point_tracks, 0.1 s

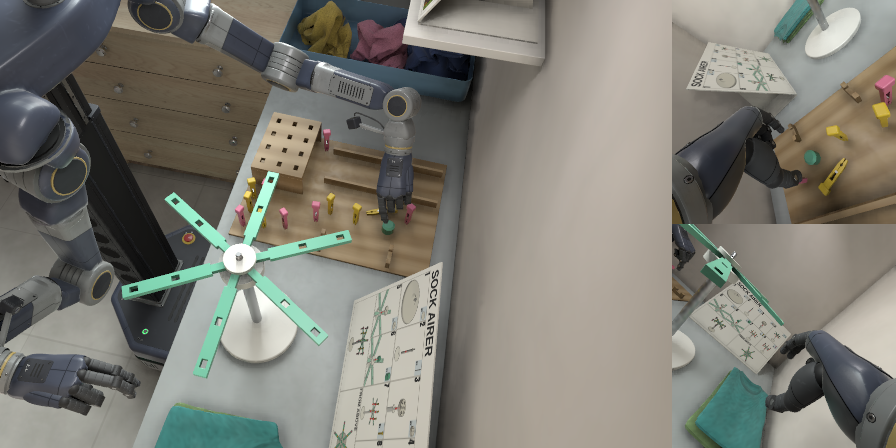R -357 266 813, 54 57 62, 84 -28 -46, 70, tips 15 4 125, 24 89 126, 6 89 125, -10 40 66, -21 39 60. L 122 -47 1183, 11 53 84, 21 -84 50, 46, tips 15 -5 124, 15 -88 126, 6 -43 74, -10 -40 66, -21 -39 59. Base. Camera 1893, 3 -51 -86
0: (44.4, 359.7, 0.738)
1: (93.9, 393.5, 0.834)
2: (129.9, 386.1, 0.792)
3: (0.015, 0.004, 0.125)
4: (0.024, 0.089, 0.126)
5: (0.006, 0.089, 0.125)
6: (-0.010, 0.040, 0.066)
7: (-0.021, 0.039, 0.060)
10: (386.4, 171.0, 1.082)
11: (389.7, 191.5, 1.199)
12: (385.2, 214.6, 1.166)
13: (0.015, -0.005, 0.124)
14: (0.015, -0.088, 0.126)
15: (0.006, -0.043, 0.074)
16: (-0.010, -0.040, 0.066)
17: (-0.021, -0.039, 0.059)
base: (0.000, 0.000, 0.000)

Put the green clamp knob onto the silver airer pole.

0: (44.3, 359.7, 0.738)
1: (93.8, 393.5, 0.834)
2: (130.0, 386.1, 0.792)
6: (-0.010, 0.041, 0.066)
10: (385.6, 175.0, 1.094)
11: (388.6, 197.4, 1.207)
12: (385.7, 215.5, 1.181)
13: (0.015, -0.016, 0.124)
14: (0.015, -0.078, 0.126)
